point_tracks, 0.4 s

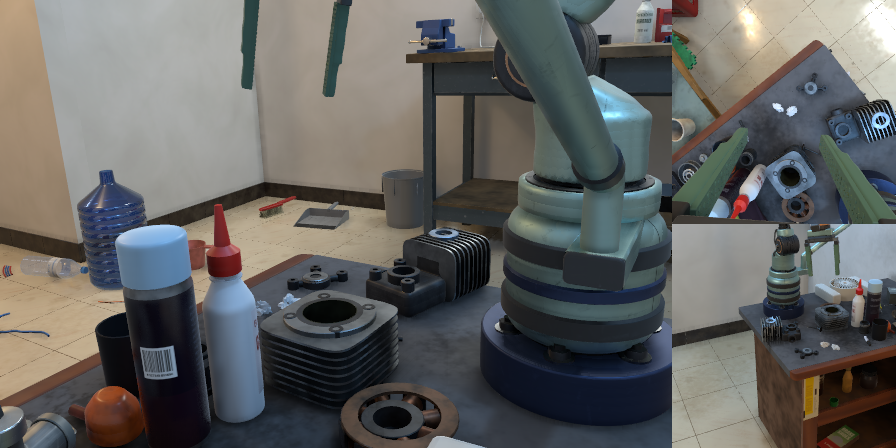R -52 -158 663, -14 91 39, 97 4 25, 80. Camera 314, -5 -96 -29
0: (300.6, -37.0, 0.616)
1: (242.7, 75.6, 0.651)
2: (332.0, 84.5, 0.676)

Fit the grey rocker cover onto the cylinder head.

0: (328.0, 14.1, 0.651)
1: (251.7, 89.1, 0.714)
2: (328.5, 123.7, 0.725)
